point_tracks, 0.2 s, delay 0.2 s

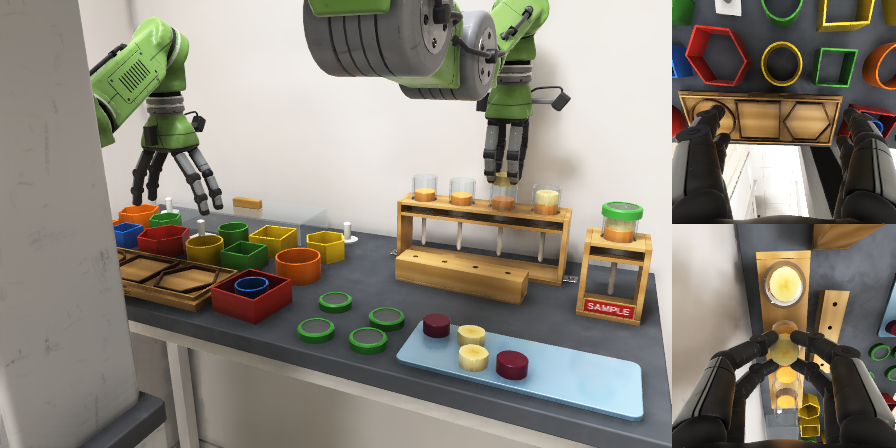R 286 -86 921, 2 95 31, -45 29 -85, 12, tips 19 -13 147, 18 15 146, -18 14 147, -18 -14 146. L -277 -41 942, 2 95 31, 90 12 -43, 126, tips 18 74 147, 18 -74 147, -18 -74 147, -18 74 147. Base. Camera 387, -2 -95 -31
0: (509.1, 100.6, 0.884)
1: (505.2, 170.7, 0.935)
2: (501.7, 174.7, 0.908)
3: (0.019, -0.013, 0.147)
4: (0.018, 0.015, 0.146)
5: (-0.018, 0.014, 0.147)
6: (-0.018, -0.014, 0.146)
10: (167.6, 130.2, 0.904)
11: (209.2, 203.9, 0.911)
12: (144.2, 195.4, 0.973)
13: (0.018, 0.074, 0.147)
14: (0.018, -0.074, 0.147)
15: (-0.018, -0.074, 0.147)
16: (-0.018, 0.074, 0.147)
base: (0.000, 0.000, 0.000)

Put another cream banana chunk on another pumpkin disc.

0: (509.1, 100.5, 0.884)
1: (505.5, 170.4, 0.937)
2: (501.4, 175.0, 0.905)
3: (0.019, -0.016, 0.147)
4: (0.018, 0.018, 0.146)
5: (-0.018, 0.017, 0.147)
6: (-0.018, -0.017, 0.146)
10: (167.5, 130.2, 0.904)
11: (209.2, 204.0, 0.910)
12: (144.1, 195.4, 0.972)
